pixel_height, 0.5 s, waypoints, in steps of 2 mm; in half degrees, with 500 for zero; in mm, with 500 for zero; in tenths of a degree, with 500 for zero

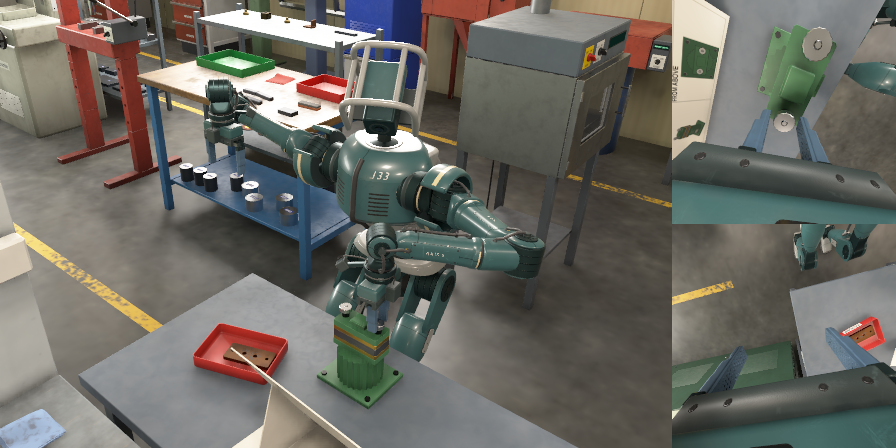R -300 702 1554, 0 100 0, 76 0 -65, 110. L 96 868 1080, 0 100 0, 55 0 84, 38. Base. Camera 1867, 0 50 87, 100 0 0

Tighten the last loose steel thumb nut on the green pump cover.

R225163582 L376320499500487500462 B500500500
